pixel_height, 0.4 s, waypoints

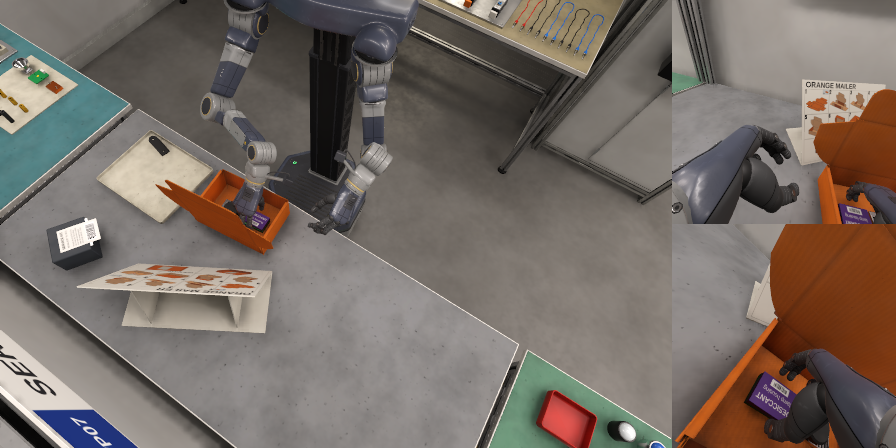R -203 1141 561, 0 100 0, -44 0 -90, 64, tips 15 7 124, 24 86 125, 6 86 125, -10 41 62, -22 40 57. L -7 977 485, -71 71 2, 3 0 100, 35, tips 15 -22 125, 23 -72 126, 6 -72 125, -10 -40 66, -22 -39 60. Base. Camera 1183, 5 90 43, 100 -5 0

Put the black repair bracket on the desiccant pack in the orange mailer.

R241203105500502500501t500500500i500500500m500501500r500500503l501500502 L314217206500500500501t500500500i500500500m500500500r500501500l500499499 B500500500
